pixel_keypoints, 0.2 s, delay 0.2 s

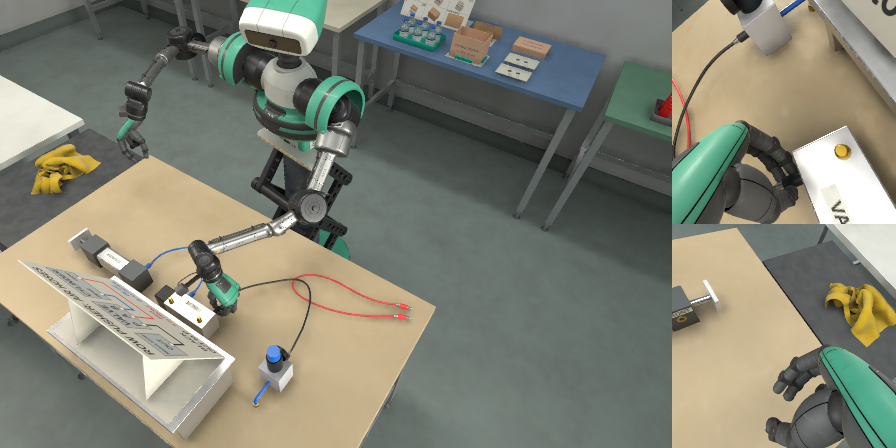R -671 -231 1484, 29 81 50, -95 21 22, 25, tips 15 27 124, 24 67 125, 6 67 125, -10 40 66, -22 40 59. L -349 248 1285, -37 53 76, -84 -55 -2, 8, tips 14 -36 124, 24 -59 125, 6 -59 125, -10 -43 56, -22 -42 51. Base. Camera 1184, 4 -67 -74

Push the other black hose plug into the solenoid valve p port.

R286350500309397501300400499t500500500i500500500m500501501r500500500l501500499 L387599499377622499382627498t504479492i498510496m499510495r500500500l500500500 B500500500
